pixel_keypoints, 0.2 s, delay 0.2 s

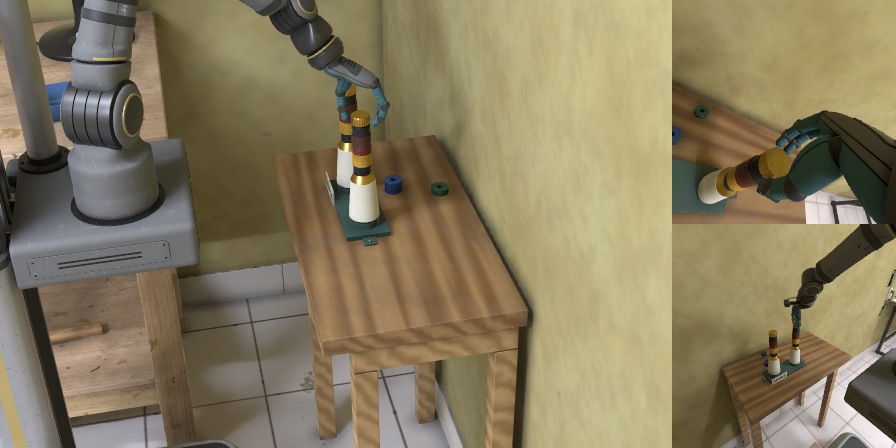R 43 -183 1899, 4 83 55, 96 12 -25, 41, tips 13 12 105, 20 67 106, 5 66 105. Base. Camera 1129, -5 -83 -55

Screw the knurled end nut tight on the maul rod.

R521242500507342492540333509t500500500i500500500m500500500 B500500500
